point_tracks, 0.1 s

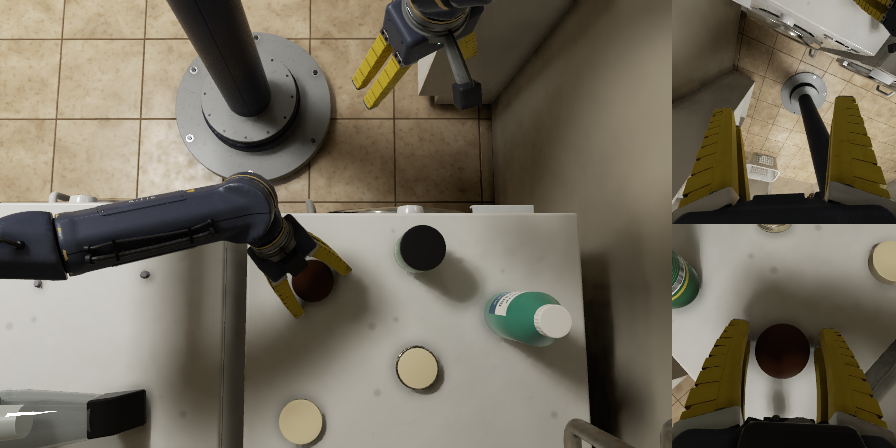R -31 109 900, 42 56 72, -74 66 -8, 84. L 101 -201 679, 0 13 99, -88 47 -6, 110. Camera 934, 0 -13 -99
0: (283.4, 249.7, 0.814)
1: (339.7, 265.8, 0.905)
2: (294.6, 306.4, 0.896)
10: (429.1, 21.6, 0.560)
11: (368.9, 91.3, 0.675)
12: (456.3, 46.5, 0.683)

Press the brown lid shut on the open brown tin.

0: (283.3, 249.8, 0.814)
1: (340.0, 265.5, 0.905)
2: (294.2, 306.7, 0.896)
10: (429.1, 21.5, 0.560)
11: (368.9, 91.2, 0.675)
12: (456.3, 46.4, 0.682)
